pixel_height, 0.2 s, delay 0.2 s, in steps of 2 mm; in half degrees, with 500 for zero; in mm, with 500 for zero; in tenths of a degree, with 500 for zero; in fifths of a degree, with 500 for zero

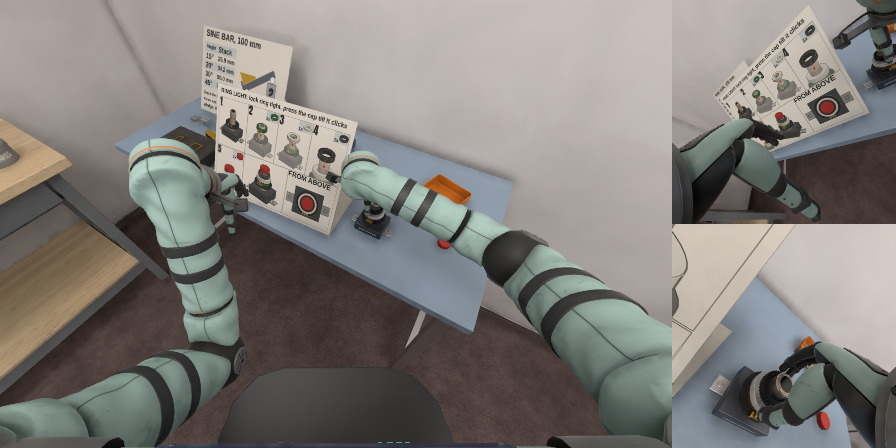R 102 517 459, -1 100 0, 67 0 74, 52, tips 13 7 104, 18 71 105, 4 71 105. L -194 400 341, 0 100 0, 0 0 -100, 81, tips 13 10 103, 18 -89 104, 3 -90 105. Base. Head 0 50. Camera 1464, 0 79 61, 100 0 0

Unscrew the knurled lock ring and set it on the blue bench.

R374204474500500500489t500506500i500494500m500494500 L237210532
